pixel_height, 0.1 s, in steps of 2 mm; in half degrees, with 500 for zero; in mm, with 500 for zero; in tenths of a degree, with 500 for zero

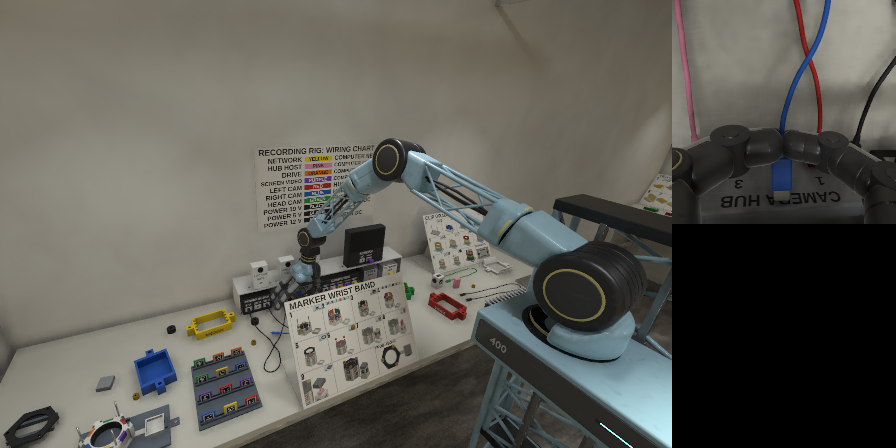R -102 789 1084, -13 99 -1, -87 -12 -48, 0, tips 0 -12 158, 30 111 168, 0 7 161, -30 110 168. Base. Camera 1636, 2 39 92, 100 -5 0

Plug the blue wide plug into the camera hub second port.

R301299422500500500501t500503498i500500500m500495497r500500500 B500500500
